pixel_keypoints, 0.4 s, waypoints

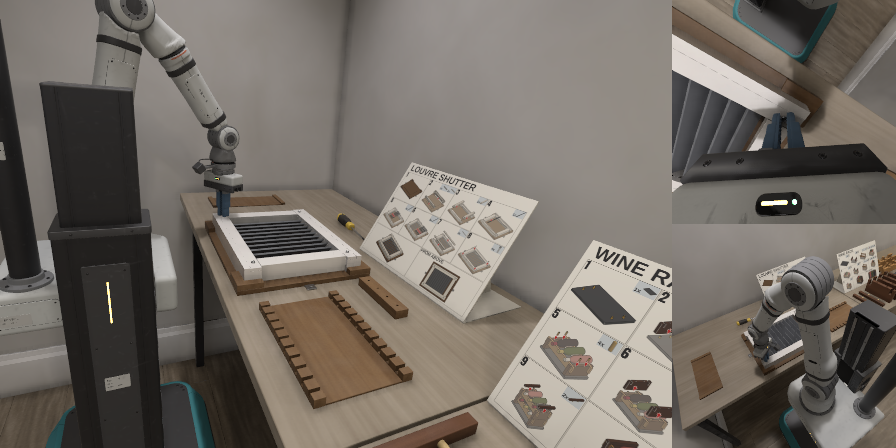R -341 -36 1186, -9 94 32, -88 -23 42, 8. Base. Camera 445, 9 -94 -32

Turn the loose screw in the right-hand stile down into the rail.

R387423500393482497382478502
